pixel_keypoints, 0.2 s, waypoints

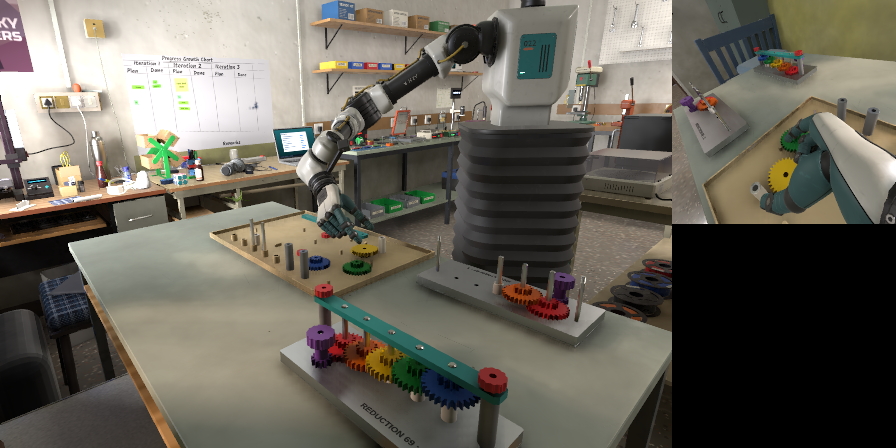R 59 17 881, 72 69 -5, -35 30 -89, 52, tips 15 1 124, 15 92 125, 6 43 74, -10 40 66, -22 39 59. Base. Camera 1160, -3 -95 -30

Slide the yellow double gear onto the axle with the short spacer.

R487460503530508499522521505t500500500i500500500m500500500r500500500l500500500 B500500500
